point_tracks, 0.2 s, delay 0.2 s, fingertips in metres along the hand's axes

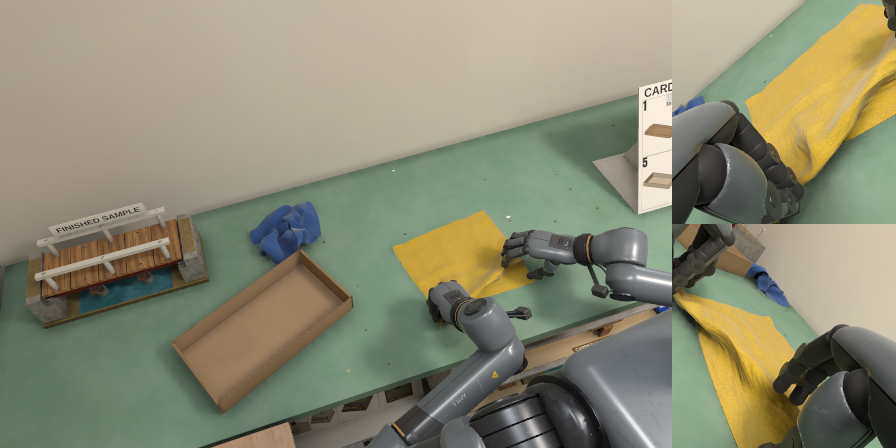R 404 95 1179, -26 47 84, -85 -53 3, 45, tips 16 16 123, 26 77 125, 6 77 125, -15 77 121. L 238 189 1127, 3 56 83, 36 77 -53, 0, tips 15 -40 124, 23 -46 123, 6 -53 125, -13 -48 121. Camera 1027, -7 -63 -77
0: (552.0, 242.4, 1.078)
1: (531.5, 274.1, 1.178)
2: (506.3, 258.5, 1.180)
3 thumb: (0.016, 0.016, 0.123)
4 index: (0.026, 0.077, 0.125)
5 middle: (0.006, 0.077, 0.125)
6 ring: (-0.015, 0.077, 0.121)
10: (457.4, 286.9, 1.028)
11: (450.6, 317.2, 1.122)
12: (446.1, 309.1, 1.133)
13 thumb: (0.015, -0.040, 0.124)
14 index: (0.023, -0.046, 0.123)
15 middle: (0.006, -0.053, 0.125)
16 ring: (-0.013, -0.048, 0.121)

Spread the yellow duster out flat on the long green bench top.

0: (558.0, 244.6, 1.075)
1: (537.5, 276.5, 1.175)
2: (511.3, 260.4, 1.177)
3 thumb: (0.017, 0.014, 0.124)
5 middle: (0.006, 0.076, 0.125)
10: (456.5, 288.6, 1.028)
11: (449.7, 318.8, 1.123)
12: (445.3, 310.6, 1.133)
13 thumb: (0.018, -0.058, 0.117)
14 index: (0.023, -0.039, 0.120)
15 middle: (0.006, -0.048, 0.122)
